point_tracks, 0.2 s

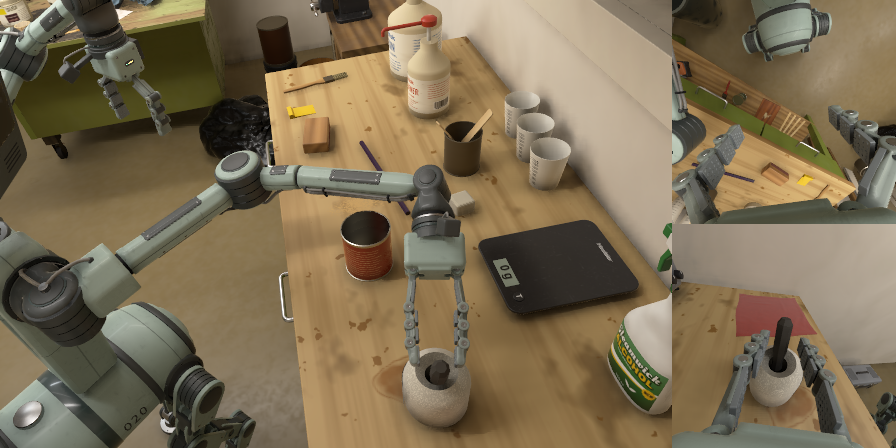R 133 167 683, -5 91 -42, -99 1 16, 44. L -365 -190 989, 12 71 69, -80 -34 49, 116. Camera 1591, -12 -71 -69
0: (433.5, 264.3, 0.733)
1: (460.9, 350.5, 0.678)
2: (411.2, 349.4, 0.688)
10: (117.5, 65.6, 0.906)
11: (121.9, 114.9, 1.022)
12: (166.4, 132.7, 0.956)

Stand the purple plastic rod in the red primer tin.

0: (433.9, 261.2, 0.736)
1: (472.2, 347.0, 0.678)
2: (401.1, 345.4, 0.693)
